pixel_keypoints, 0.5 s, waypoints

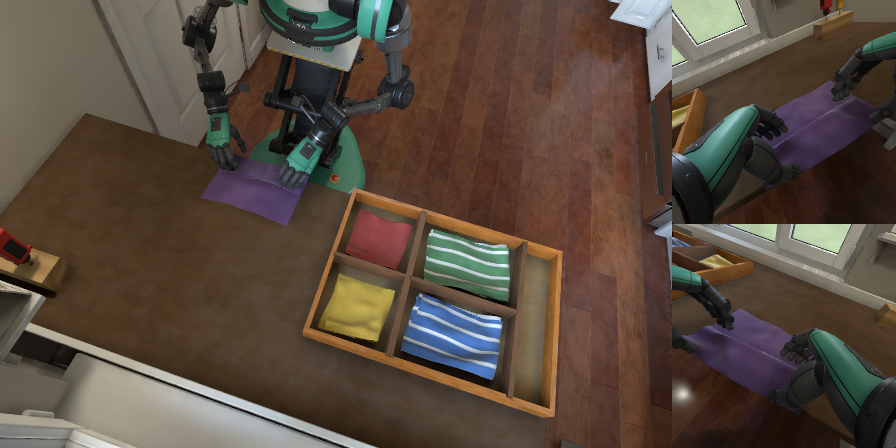R -285 -196 1206, 32 58 75, -16 81 -56, 56, tips 15 12 124, 21 82 125, 4 82 125, -12 82 121, -28 85 109. L -145 -154 1196, -44 36 83, 43 -72 54, 55, tips 15 -12 124, 21 -82 125, 4 -82 125, -12 -83 122, -27 -85 109. Base. Camera 1764, 7 -47 -88

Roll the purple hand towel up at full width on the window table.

R399328558411384532405394504t500500500i500500500m500500500r500500500l500500500 L475362560459405532447412504t500500500i500500500m500500500r500500500 B500500500
